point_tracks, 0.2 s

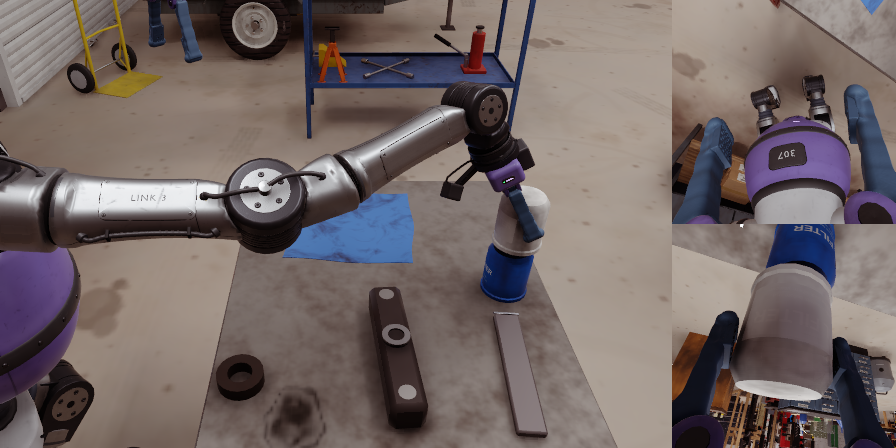R 292 -14 888, 49 70 52, -5 -57 82, 78. L -278 -304 971, 0 82 58, 71 41 -58, 100. Camera 658, 0 -82 -58
0: (494.6, 155.9, 0.826)
1: (531.6, 232.1, 0.848)
2: (511.6, 197.2, 0.929)
10: (160.9, -29.4, 0.902)
11: (192.9, 53.9, 0.936)
12: (154.8, 38.1, 1.005)

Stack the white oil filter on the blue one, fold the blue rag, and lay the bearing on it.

0: (491.6, 160.3, 0.835)
1: (527.0, 231.9, 0.864)
2: (511.0, 203.4, 0.930)
10: (160.5, -29.5, 0.902)
11: (192.7, 53.9, 0.936)
12: (154.6, 38.0, 1.005)
